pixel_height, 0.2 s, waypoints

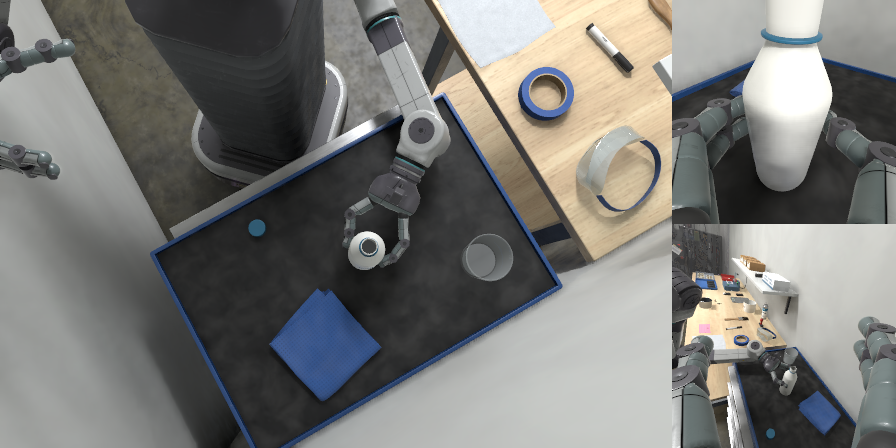R -298 568 203, 99 10 3, 6 -28 -96, 126, tips 0 -75 146, 12 74 147, -12 74 147. L 63 1028 88, -43 26 -86, -89 0 45, 57, tips 0 38 145, 12 -35 146, -12 -36 146. Camera 1112, 0 99 13, 100 0 0

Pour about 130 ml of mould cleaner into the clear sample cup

R050103544500500500500 L367248104499501499484t500472492i500523495m500523495
